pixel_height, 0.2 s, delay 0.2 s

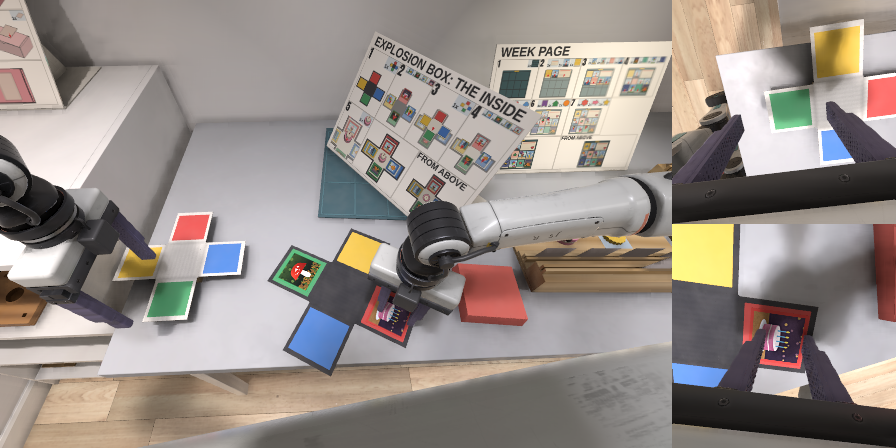R 116 543 193, -1 100 0, 89 1 -45, 48. L -330 448 202, 0 100 0, -6 0 100, 108. Base. Head -10 54. Camera 564, 0 81 59, 100 0 0

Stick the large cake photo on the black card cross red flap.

R394311011500500499499 L133285116 B500500500 E500500
